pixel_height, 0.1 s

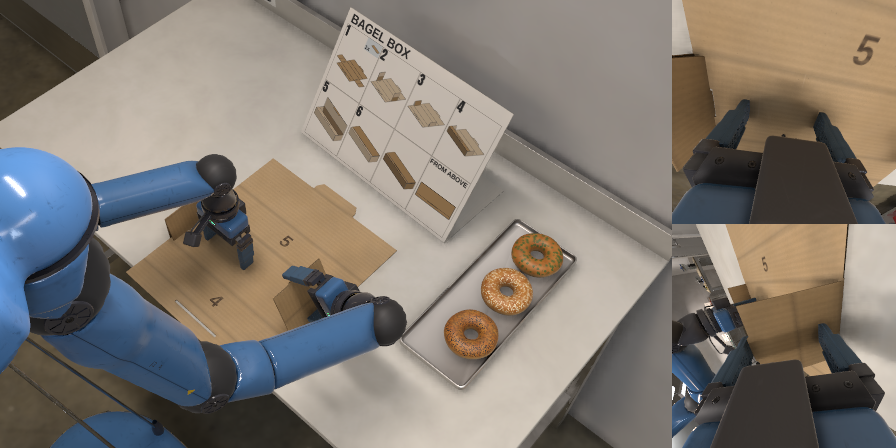R -53 1276 769, -59 58 56, 42 82 -39, 94. L -209 1341 919, 0 100 0, 74 0 -68, 94. Base. Camera 1356, 0 81 59, 100 0 0

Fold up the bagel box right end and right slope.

R305296075500500501501 L227248008500500500500
